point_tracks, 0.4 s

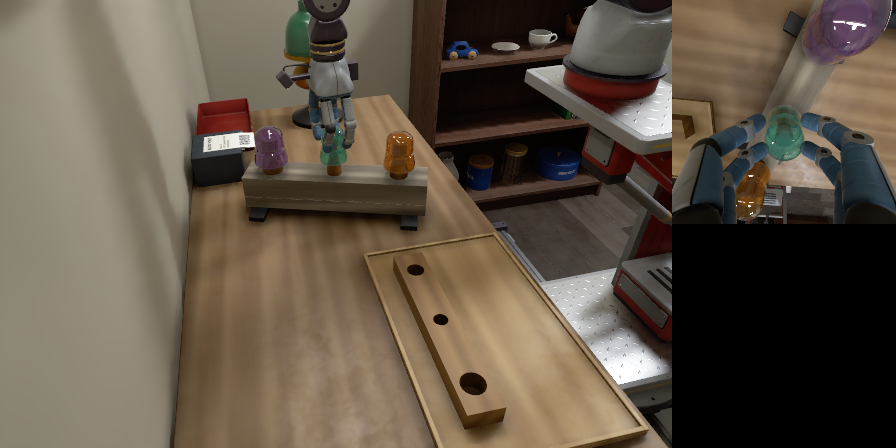R -7 -162 912, 5 80 59, -32 -55 77, 38, tips 19 -27 146, 18 27 147, -18 27 146, -18 -26 146. Base. Camera 566, -5 -81 -59
0: (327.7, 72.9, 0.841)
1: (336.2, 142.7, 0.890)
2: (326.4, 130.0, 0.934)
3: (0.019, -0.027, 0.146)
4: (0.018, 0.027, 0.147)
5: (-0.018, 0.027, 0.146)
6: (-0.018, -0.026, 0.146)
base: (0.000, 0.000, 0.000)

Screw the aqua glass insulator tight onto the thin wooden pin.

0: (327.9, 72.6, 0.841)
1: (347.3, 137.6, 0.904)
2: (315.2, 134.4, 0.920)
3: (0.019, -0.029, 0.146)
4: (0.018, 0.030, 0.147)
5: (-0.018, 0.030, 0.146)
6: (-0.018, -0.028, 0.146)
